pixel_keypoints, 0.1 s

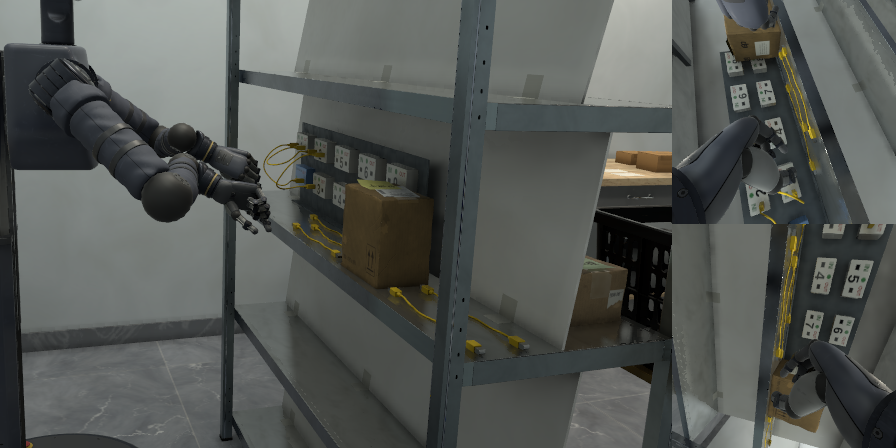R -173 10 1726, 57 71 -42, 69 -13 72, 13, tips 14 27 124, 15 67 126, 6 43 74, -10 40 66, -21 39 60. L -220 -101 1994, 48 44 76, -78 -17 60, 13, tips 15 -27 124, 15 -67 126, 7 -43 74, -10 -40 66, -21 -39 60. Base. Camera 453, 5 -98 -21

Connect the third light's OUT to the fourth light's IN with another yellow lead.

R397451500418506500429504500 L389407500412440500421443500 B500500484
